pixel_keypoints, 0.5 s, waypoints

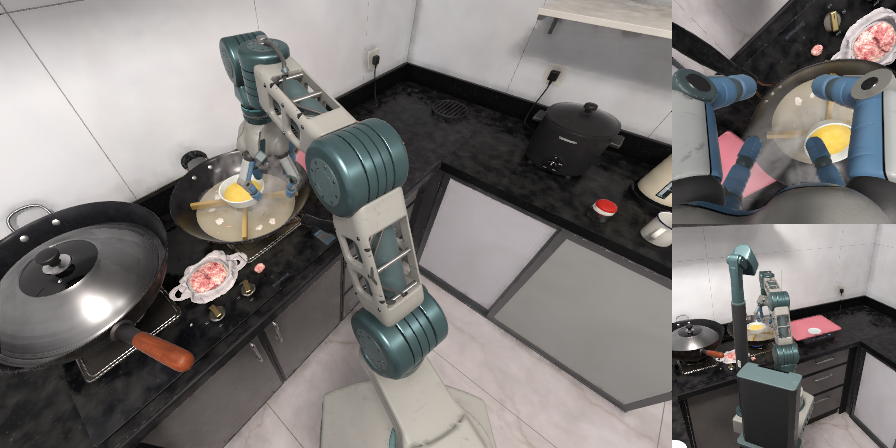R -143 -96 680, 0 66 75, -80 -45 39, 79, tips 0 -49 158, 49 0 158, 0 49 158, -49 0 158. Base. Head 2 49. Camera 757, 0 -66 -75

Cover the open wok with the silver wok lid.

R426367499453450497420422501t500500500i501500500m500501500r500500500 B573510660 E501500
